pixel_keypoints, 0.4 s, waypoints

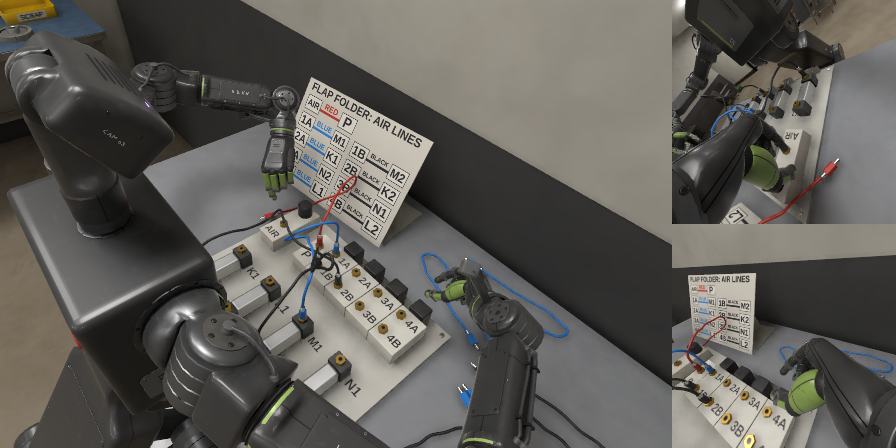R 195 122 834, -59 20 78, 59 -55 59, 14, tips 15 27 124, 15 67 125, 6 44 74, -10 40 66, -22 39 60. L -152 -83 1087, 2 80 60, 15 -60 79, 11, tips 15 -28 124, 15 -65 125, 6 -43 74, -10 -40 66, -21 -39 60. Base. Camera 826, 6 -70 -71

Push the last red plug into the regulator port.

R652582500593601498603581502t500500500i500499500m500500500r500500500l500500500 L432402536431456536432469532t499500500i499500500m500500499r500500500l500500500 B500500500
